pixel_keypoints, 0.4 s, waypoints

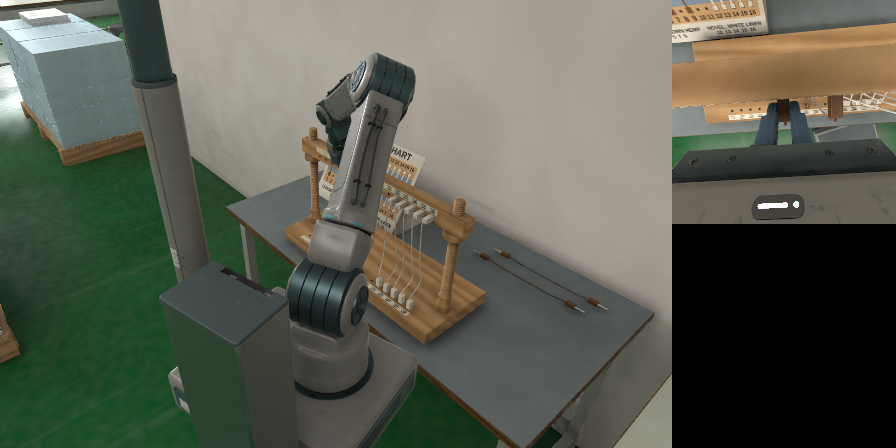R 52 -133 1367, 26 67 70, 64 42 -64, 13. Base. Camera 977, 0 -83 -55

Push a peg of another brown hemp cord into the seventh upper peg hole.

R507378500511424503523433496 B501500500
